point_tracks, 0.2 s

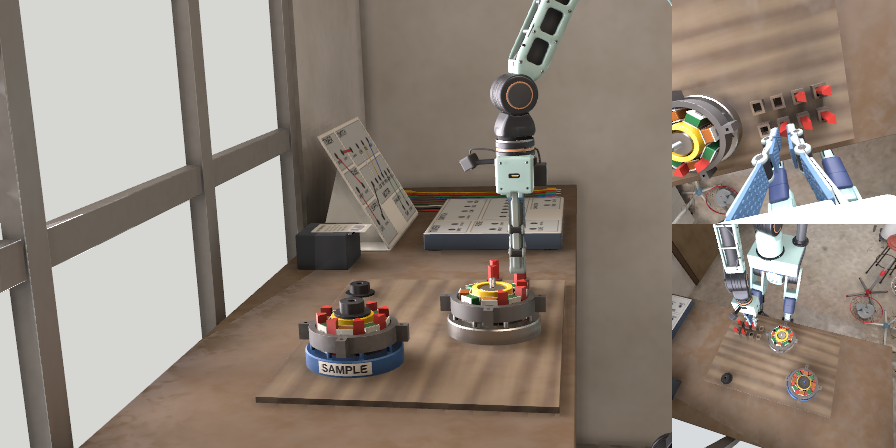R 309 61 1660, 6 98 20, 23 -21 95, 13. Base. Camera 495, -6 -98 -20
0: (515.2, 189.1, 1.636)
1: (516.3, 261.0, 1.644)
2: (517.4, 256.3, 1.675)
base: (0.000, 0.000, 0.000)

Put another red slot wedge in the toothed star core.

0: (514.1, 171.1, 1.625)
1: (515.3, 242.7, 1.640)
2: (516.2, 240.0, 1.659)
